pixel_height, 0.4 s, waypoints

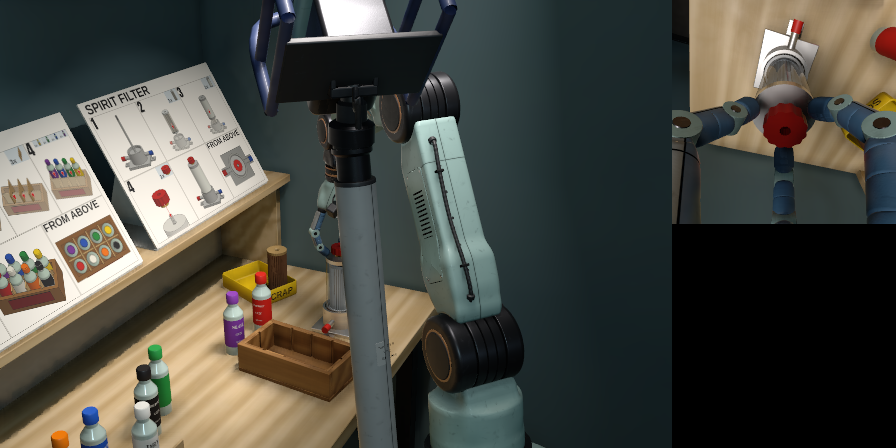R 4 690 1538, 0 100 -1, -78 0 63, 44, tips 0 -30 147, 26 15 146, -26 15 147. Base. Camera 871, 0 38 92, 100 1 0

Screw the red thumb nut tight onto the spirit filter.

R339246182500400500501t500500500i501500500m500499500 B500500500
